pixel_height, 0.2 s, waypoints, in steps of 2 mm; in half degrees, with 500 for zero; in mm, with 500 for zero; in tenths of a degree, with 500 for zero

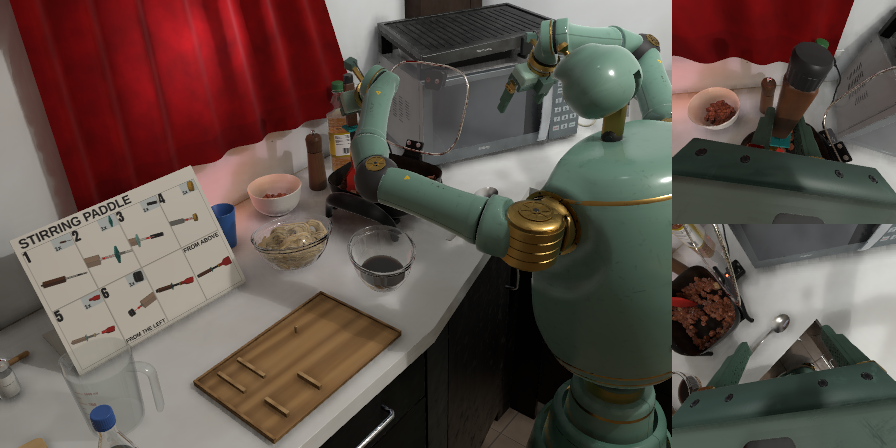R 405 607 1544, -21 87 45, 91 1 41, 98. L -12 610 1591, -34 54 77, 91 -1 41, 26. Base. Camera 1801, -4 51 86, 100 8 0

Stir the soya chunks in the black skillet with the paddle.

R520102597 L349109596499482501474 B500500500
